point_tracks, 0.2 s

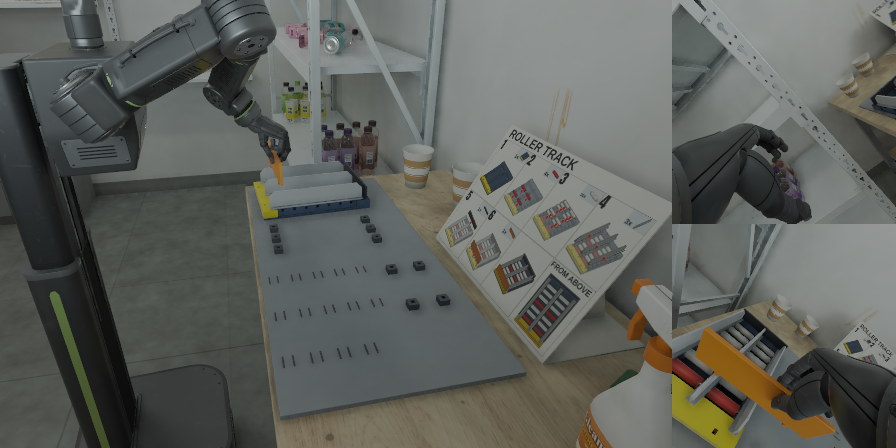R -145 -156 1118, 2 87 49, 97 -14 21, 0, tips 13 34 104, 20 45 106, 6 46 105, -9 36 47, -18 35 43. L -310 -464 1461, 29 81 51, -92 39 -9, 63, tips 12 -1 104, 20 -77 105, 5 -77 106, -8 -34 56, -18 -33 50. Base. Camera 541, 0 -89 -46
0: (269.8, 108.3, 1.059)
1: (270.2, 158.4, 1.116)
2: (278.5, 157.5, 1.120)
3: (0.013, 0.034, 0.104)
4: (0.020, 0.045, 0.106)
5: (0.006, 0.046, 0.105)
6: (-0.009, 0.036, 0.047)
7: (-0.018, 0.035, 0.043)
10: (219.9, 36.0, 1.399)
11: (223.5, 79.6, 1.457)
12: (248.3, 70.1, 1.464)
13: (0.012, -0.001, 0.104)
14: (0.020, -0.077, 0.105)
15: (0.005, -0.077, 0.106)
16: (-0.008, -0.034, 0.056)
17: (-0.018, -0.033, 0.050)
base: (0.000, 0.000, 0.000)

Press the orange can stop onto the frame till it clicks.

0: (256.1, 108.3, 1.102)
1: (257.1, 156.5, 1.159)
2: (265.1, 155.6, 1.164)
3: (0.019, 0.070, 0.081)
4: (0.015, 0.023, 0.094)
5: (0.004, 0.029, 0.094)
7: (-0.018, 0.034, 0.044)
10: (219.8, 36.0, 1.399)
11: (223.4, 79.6, 1.457)
12: (248.3, 70.0, 1.464)
13: (0.013, -0.001, 0.104)
14: (0.020, -0.078, 0.105)
16: (-0.008, -0.034, 0.055)
